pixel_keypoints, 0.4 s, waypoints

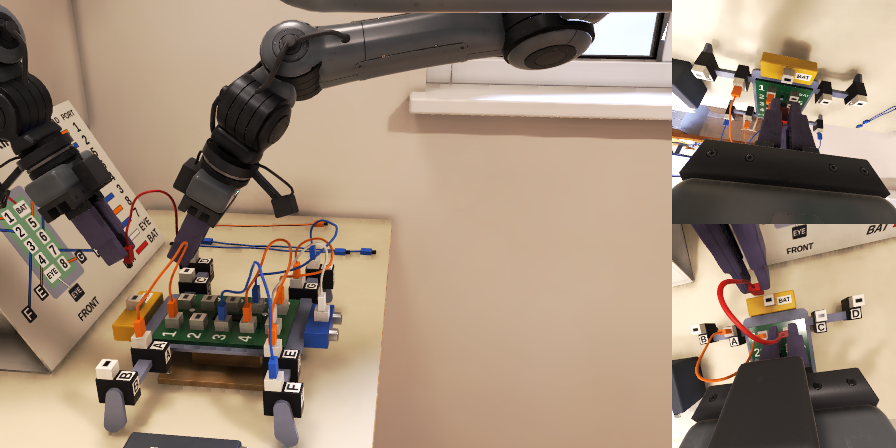R -196 34 842, -49 79 38, 11 -38 92, 13. L -277 32 825, 50 82 27, 12 -38 92, 13. Base. Camera 504, 0 -92 -38

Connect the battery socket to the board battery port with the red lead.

R390461516349575523353566508 L227454515288564508281575523 B500500500
